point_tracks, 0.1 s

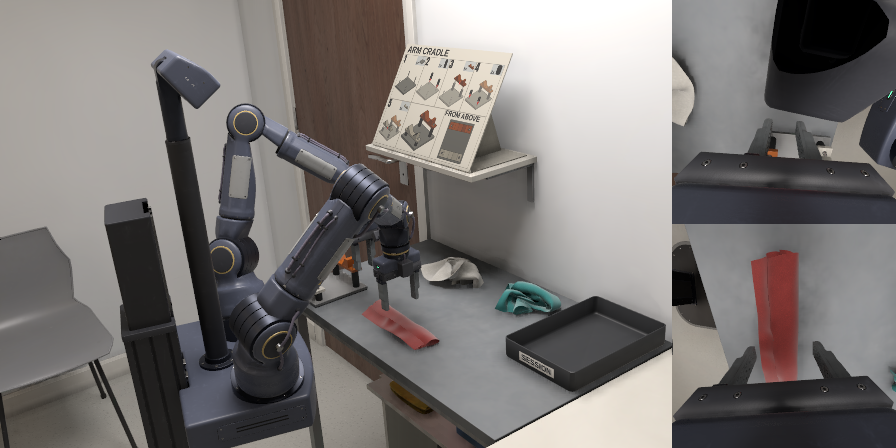R 158 185 1830, 11 93 35, 85 -27 46, 79. L 75 103 1955, 11 93 35, -85 27 -46, 32. Base. Camera 913, -11 -93 -35
0: (395.2, 253.7, 1.788)
1: (382.8, 304.8, 1.808)
2: (415.2, 291.9, 1.853)
10: (359.3, 219.7, 1.913)
11: (355.4, 265.1, 1.943)
12: (371.8, 259.3, 1.967)
base: (0.000, 0.000, 0.000)

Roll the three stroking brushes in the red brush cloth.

0: (395.6, 253.8, 1.789)
1: (382.4, 305.2, 1.808)
2: (416.1, 291.8, 1.855)
10: (359.5, 219.7, 1.913)
11: (355.5, 265.1, 1.943)
12: (371.9, 259.3, 1.967)
